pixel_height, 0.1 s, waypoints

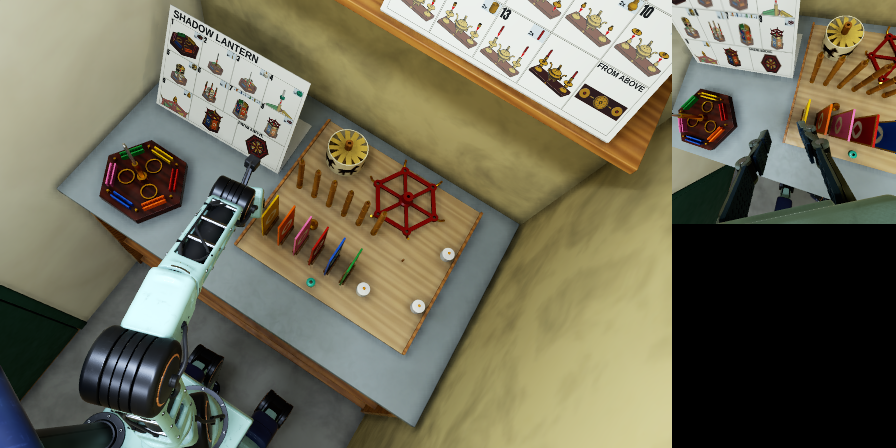R -83 1073 431, 1 93 36, 100 1 -6, 48. Base. Camera 1321, 11 93 34, 99 -12 0

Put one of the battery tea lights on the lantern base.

R306234232499500499500 B500500500
